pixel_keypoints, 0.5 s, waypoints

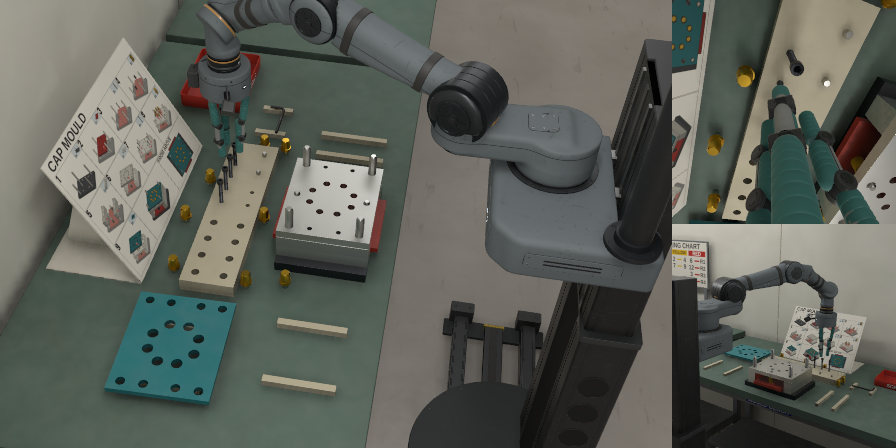R -220 -163 1865, -3 72 69, 63 -53 58, 27. Base. Camera 1304, 4 -72 -70

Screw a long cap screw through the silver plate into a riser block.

R391326510388401512399391507 B500501500
